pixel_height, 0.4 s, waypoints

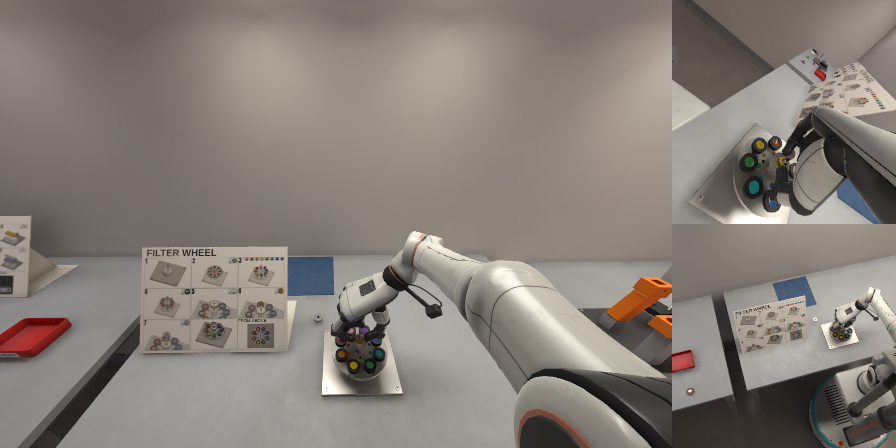R 61 547 381, 0 100 0, -100 0 -7, 10, tips 24 44 155, 25 88 156, 9 64 91, -14 60 81, -31 58 74. Base. Camera 629, 0 47 88, 100 0 0

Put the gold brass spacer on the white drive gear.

R355330103500511500501t500500500i500500500m500499507r500499503l500500503 B500499500
